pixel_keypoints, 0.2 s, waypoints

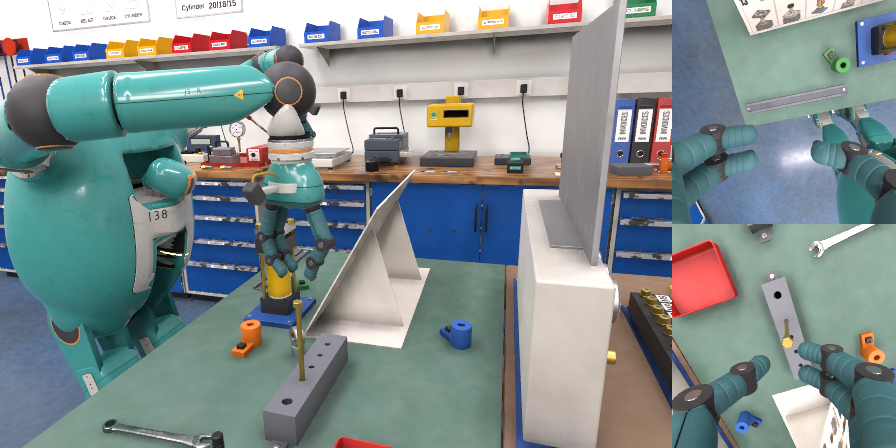R -53 59 662, 4 96 26, -82 -12 56, 24, tips 0 -21 146, 12 20 146, -12 20 146. L -108 -177 1233, 4 96 26, -56 24 -79, 41, tips 0 30 129, 12 -28 130, -12 -28 130. Base. Camera 457, -4 -96 -26

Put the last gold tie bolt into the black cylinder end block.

R456435500475566498449558502t500500500i500500500m500500500 L455326500449400498466395503t500500500i500500500m500500500 B500500500
